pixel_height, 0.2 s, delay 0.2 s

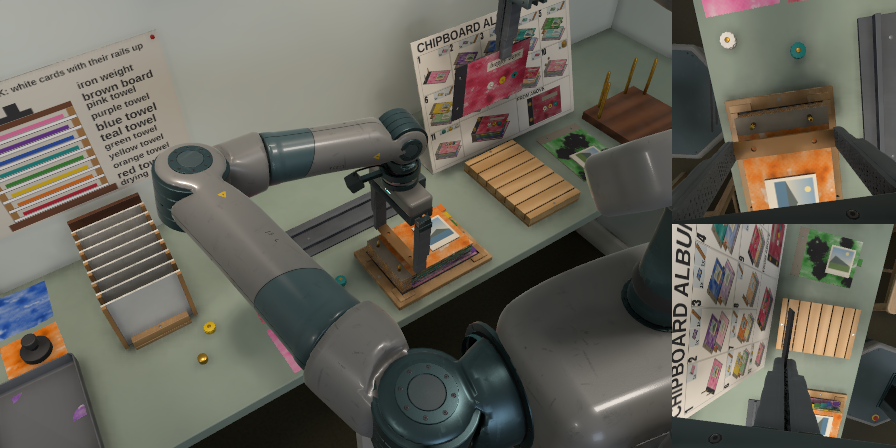R 279 667 1059, 0 100 -1, 51 0 -86, 2. L 59 885 766, 0 100 0, -51 0 86, 119. Camera 966, -5 73 68, 100 7 0

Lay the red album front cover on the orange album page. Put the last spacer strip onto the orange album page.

R502050299500500500498 L388248080500500500494
